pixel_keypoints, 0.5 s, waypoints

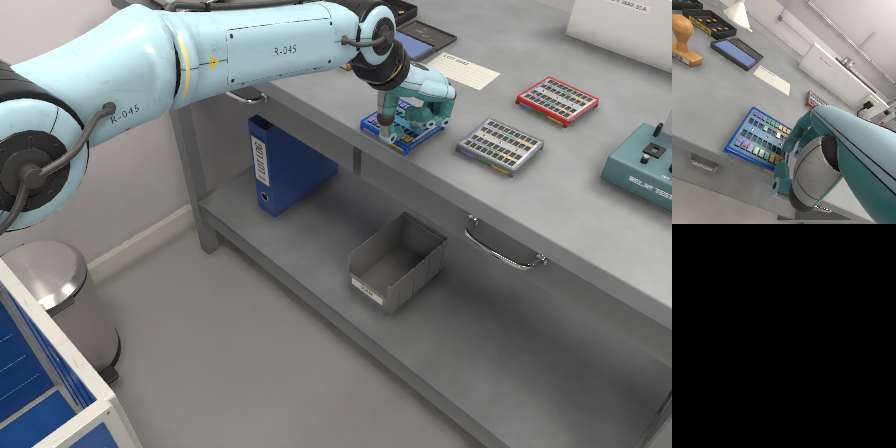R 114 -142 953, 3 69 72, 77 -48 43, 8, tips 21 37 128, 21 75 129, 8 52 88, -11 48 78, -25 46 71. Camera 594, 0 -71 -70

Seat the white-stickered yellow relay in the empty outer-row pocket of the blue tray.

R556253398564346429574331421t500500500i500500500m500500500r500500500l500499500
